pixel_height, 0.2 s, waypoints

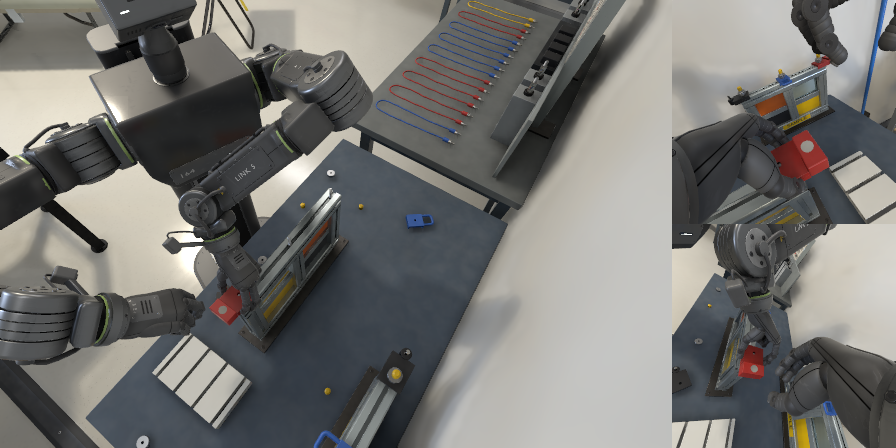R -237 572 160, 0 100 0, 90 0 43, 21, tips 13 23 104, 20 56 105, 5 56 105, -8 34 56, -18 33 50. L -182 678 228, -22 92 -32, -82 0 57, 45, tips 12 -10 105, 19 -67 105, 6 -68 106, -8 -36 47, -18 -35 43. Base. Camera 965, 2 86 51, 100 -2 0

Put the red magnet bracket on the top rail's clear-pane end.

R179317393t500500500m500499500r500500500l500500500 L235299278497500496485t502488499i499507499m500506499r500501500l500500500 B500500500
